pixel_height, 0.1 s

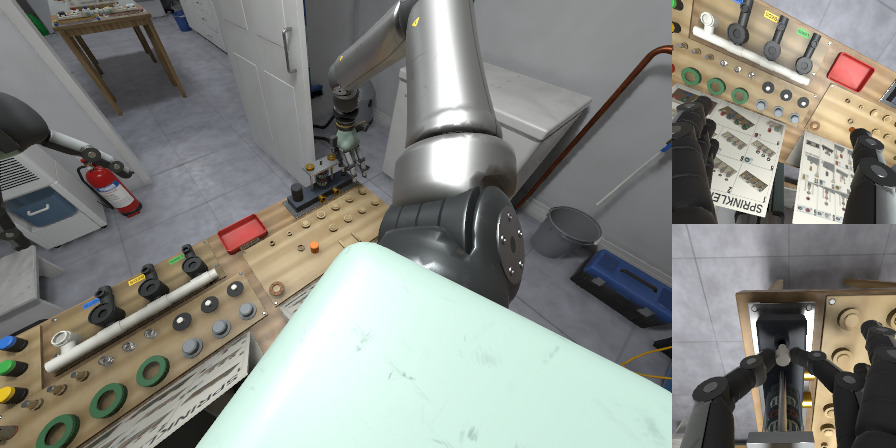R 29 548 689, 0 100 0, 66 0 -75, 10, tips 0 -16 144, 23 78 145, 0 12 146, -23 78 145. L -387 258 250, 0 100 0, 54 0 84, 126, tips 0 76 145, 23 -74 147, 0 -74 147, -23 -74 147. Camera 621, 0 79 62, 100 0 0

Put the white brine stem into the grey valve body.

R343165070500500500490t500506498i500500500m500491496r500500500 L070197363500500500500
